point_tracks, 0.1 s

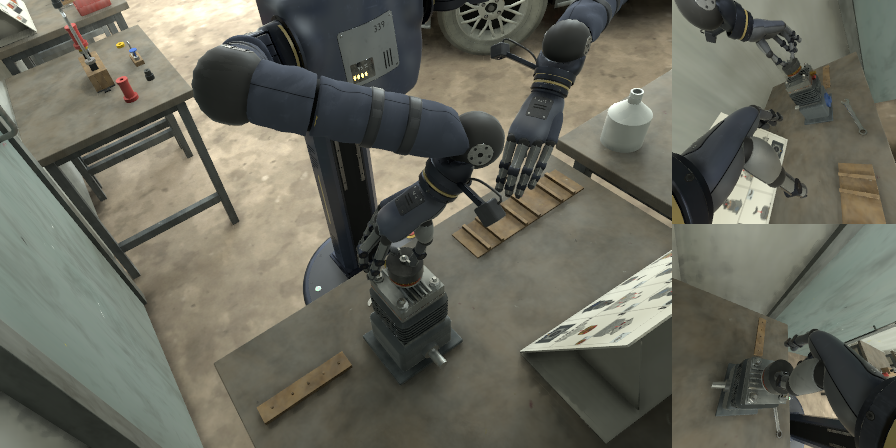R 109 58 772, 16 66 74, -97 25 -1, 53, tips 15 38 124, 21 105 124, 4 107 126, -13 59 122, -28 104 102. L 316 -96 894, 2 75 66, 52 -57 64, 96, tips 15 14 122, 21 -109 123, 4 -109 124, -13 -109 121, -28 -107 100. Base. Camera 894, -16 -66 -74
0: (401.2, 207.6, 0.683)
1: (429.0, 254.7, 0.772)
2: (382.8, 266.6, 0.771)
3: (0.015, 0.038, 0.124)
4: (0.021, 0.105, 0.124)
5: (0.004, 0.107, 0.126)
6: (-0.013, 0.059, 0.122)
7: (-0.028, 0.104, 0.102)
10: (528.3, 107.8, 0.815)
11: (521.7, 153.2, 0.931)
12: (502.6, 185.8, 0.857)
13: (0.015, 0.014, 0.122)
14: (0.021, -0.109, 0.123)
15: (0.004, -0.109, 0.124)
16: (-0.013, -0.109, 0.121)
17: (-0.028, -0.107, 0.100)
base: (0.000, 0.000, 0.000)

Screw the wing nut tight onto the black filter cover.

0: (400.0, 206.7, 0.683)
1: (423.9, 255.9, 0.771)
2: (385.8, 263.8, 0.773)
3: (0.017, 0.048, 0.122)
4: (0.021, 0.105, 0.125)
6: (-0.011, 0.052, 0.121)
10: (528.1, 107.9, 0.816)
11: (521.5, 153.2, 0.931)
12: (502.5, 185.8, 0.857)
13: (0.015, 0.015, 0.122)
14: (0.021, -0.108, 0.123)
16: (-0.013, -0.110, 0.121)
17: (-0.028, -0.107, 0.099)
